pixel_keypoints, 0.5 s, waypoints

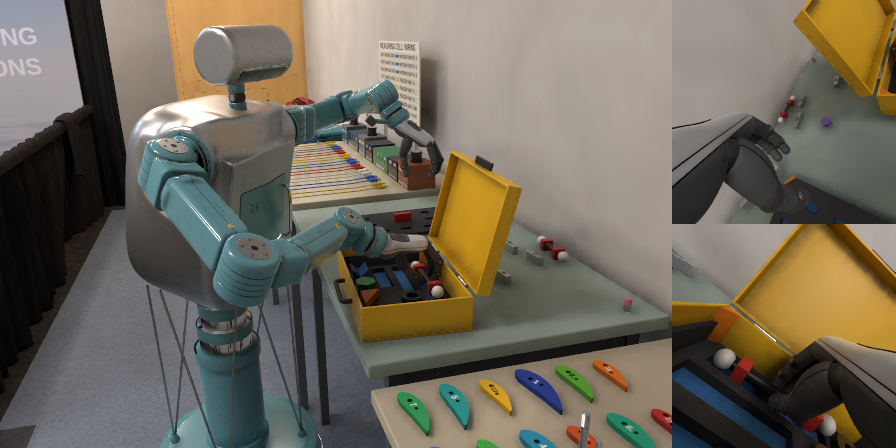R 192 114 1214, 44 81 40, 89 -45 -7, 6, tips 15 37 124, 22 58 126, 5 59 124. L 218 -136 1485, 5 95 32, -92 -9 39, 50, tips 15 -14 125, 21 -79 125, 4 -79 125. Base. Camera 1347, -5 -94 -33

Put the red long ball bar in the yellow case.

R567509500579583498593574499t500496500i500504500m500504500 L581354500567421501596423499t500500500i500500500m501500501 B500500500
